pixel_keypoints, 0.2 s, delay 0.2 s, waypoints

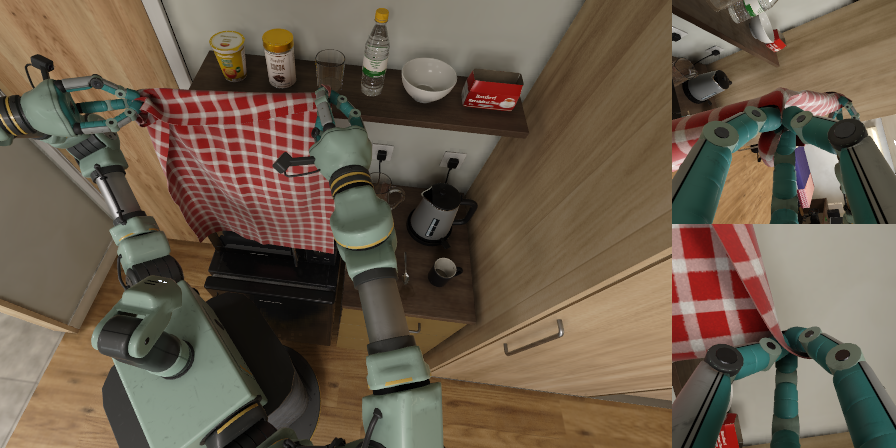R -14 -199 542, -22 -88 42, 61 -46 -65, 0, tips 0 -2 145, 8 4 149, -5 5 148. L -360 -219 592, 90 -28 35, 9 -66 -75, 1, tips 0 6 147, 6 -7 148, -9 -5 147. Camera 1173, 3 -51 -86

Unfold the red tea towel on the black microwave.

R509387608482329626506285568t500530477i458476456m539474457 L244323587311283565322332616t500467474i462526459m539521462
